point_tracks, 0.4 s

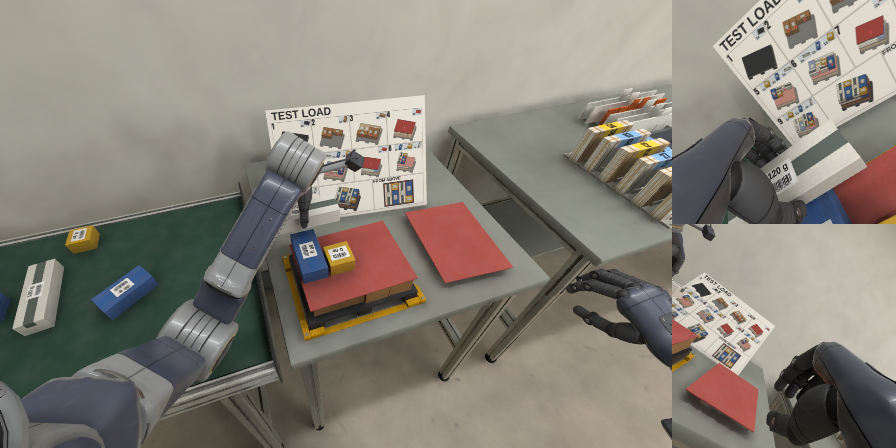R 407 127 527, -22 0 98, -22 -97 -5, 23, tips 15 28 125, 21 65 126, 4 65 125, -12 66 121, -28 67 110. L -77 -27 680, 0 69 72, 30 69 -66, 49, tips 15 -13 125, 21 -77 126, 4 -78 125, -13 -77 122, -28 -77 109. Base. Camera 642, 0 -69 -73
0: (669.2, 320.7, 0.410)
1: (581.4, 311.2, 0.528)
2: (576.7, 286.6, 0.526)
3: (0.015, 0.028, 0.125)
4: (0.021, 0.065, 0.126)
5: (0.004, 0.065, 0.125)
6: (-0.012, 0.066, 0.121)
7: (-0.028, 0.067, 0.110)
10: (294.2, 164.3, 0.593)
11: (303.2, 221.3, 0.658)
12: (295.9, 199.9, 0.703)
13: (0.015, -0.013, 0.125)
14: (0.021, -0.077, 0.126)
15: (0.004, -0.078, 0.125)
16: (-0.013, -0.077, 0.122)
17: (-0.028, -0.077, 0.109)
base: (0.000, 0.000, 0.000)

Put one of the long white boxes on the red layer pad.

0: (669.2, 320.7, 0.410)
1: (581.4, 311.2, 0.528)
2: (576.8, 286.6, 0.526)
10: (341.6, 161.0, 0.600)
11: (344.9, 215.3, 0.670)
12: (337.2, 198.8, 0.705)
13: (0.015, -0.023, 0.124)
14: (0.021, -0.073, 0.125)
15: (0.005, -0.076, 0.125)
16: (-0.013, -0.076, 0.122)
17: (-0.027, -0.078, 0.109)
